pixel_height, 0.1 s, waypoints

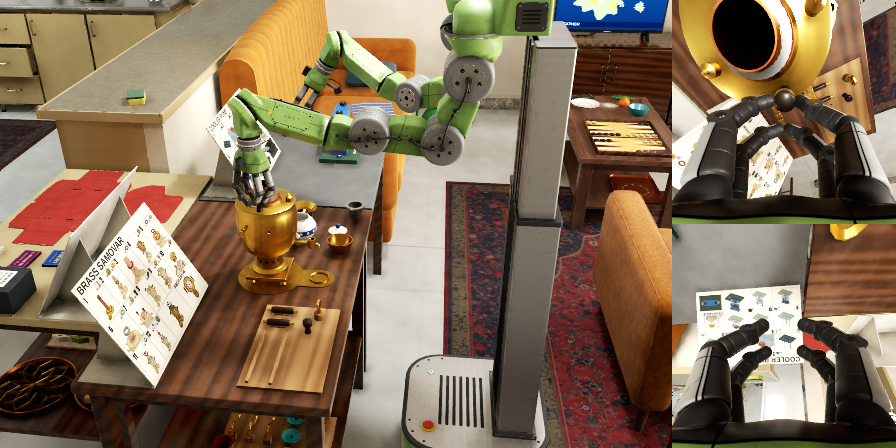R -132 781 2198, -51 85 10, -20 0 -98, 30, tips 18 -23 147, 18 23 146, -18 23 147, -18 -23 146. L -229 820 1597, 0 100 0, 80 0 -59, 19, tips 19 17 147, 18 -17 146, -18 -6 143, -18 7 143. Base. Camera 1111, -1 49 87, 100 2 0

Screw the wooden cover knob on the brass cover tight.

R300106330500500500501t500500500i500500500m500501500r500500500 L250197292500601501486t500490496i500515495m500504499r500496499 B501500500
